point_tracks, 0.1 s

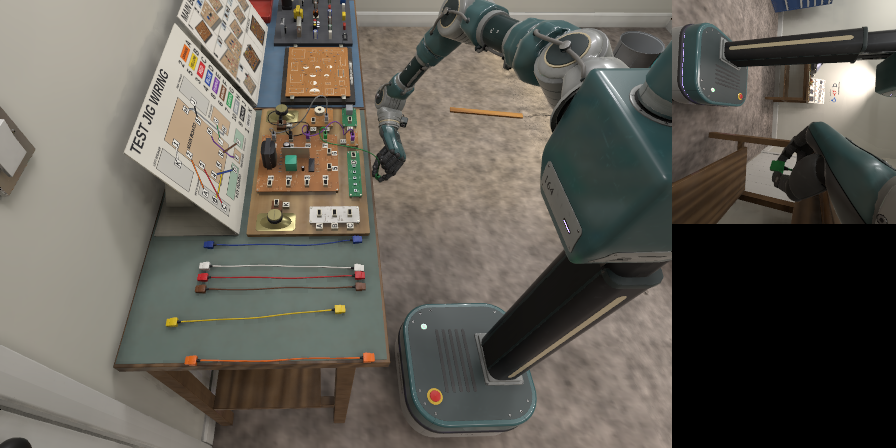R 123 -139 1159, -55 80 24, 63 59 -50, 4, tips 15 33 124, 17 58 125, 7 45 63, -10 42 56, -22 42 51. Base. Camera 1550, 1 -57 -82
0: (402.1, 139.6, 1.131)
1: (374.7, 172.7, 1.165)
2: (380.4, 177.0, 1.153)
3: (0.015, 0.033, 0.124)
4: (0.017, 0.058, 0.125)
5: (0.007, 0.045, 0.063)
6: (-0.010, 0.042, 0.056)
7: (-0.022, 0.042, 0.051)
base: (0.000, 0.000, 0.000)

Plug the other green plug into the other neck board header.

0: (405.7, 135.5, 1.118)
1: (377.5, 168.6, 1.153)
2: (382.2, 172.4, 1.142)
3: (0.017, 0.048, 0.119)
4: (0.019, 0.044, 0.119)
6: (-0.010, 0.042, 0.057)
7: (-0.021, 0.041, 0.051)
